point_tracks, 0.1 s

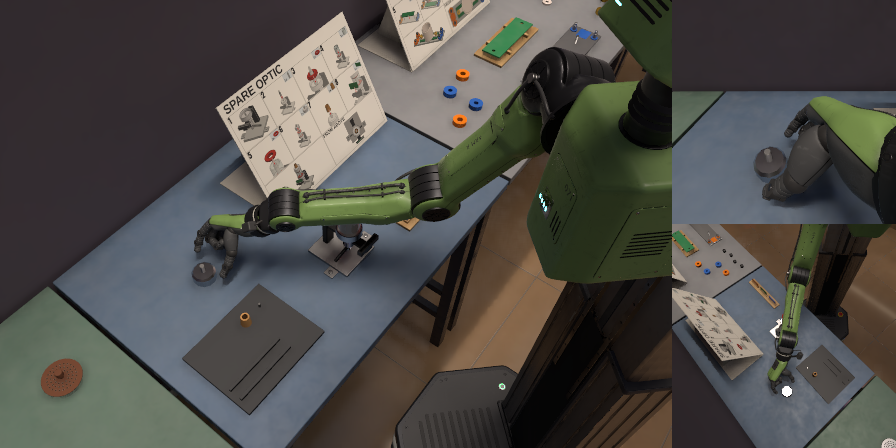R -264 73 1346, -44 82 37, -69 -57 44, 51, tips 15 1 124, 15 89 125, 6 43 74, -10 40 66. Base. Camera 1157, 0 -61 -79
0: (231.2, 210.6, 1.302)
1: (219.9, 267.9, 1.330)
2: (199.6, 247.9, 1.362)
3: (0.015, 0.001, 0.124)
4: (0.015, 0.089, 0.125)
5: (0.006, 0.043, 0.074)
6: (-0.010, 0.040, 0.066)
base: (0.000, 0.000, 0.000)

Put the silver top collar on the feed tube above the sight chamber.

0: (226.6, 218.6, 1.310)
1: (215.6, 275.0, 1.340)
2: (196.0, 256.3, 1.369)
3: (0.015, 0.005, 0.124)
4: (0.015, 0.087, 0.125)
5: (0.006, 0.043, 0.073)
6: (-0.010, 0.040, 0.065)
